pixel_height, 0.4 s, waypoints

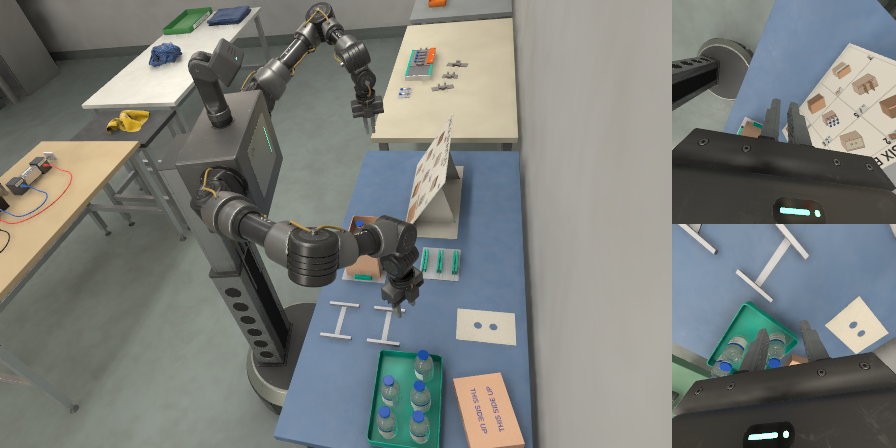R 10 1046 731, -1 100 0, 76 0 65, 44. L -31 925 1445, 0 100 0, 100 0 6, 12. Base. Camera 1222, -12 69 72, 99 17 0

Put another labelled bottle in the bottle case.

R420341168499518500500 L369129297 B500500500
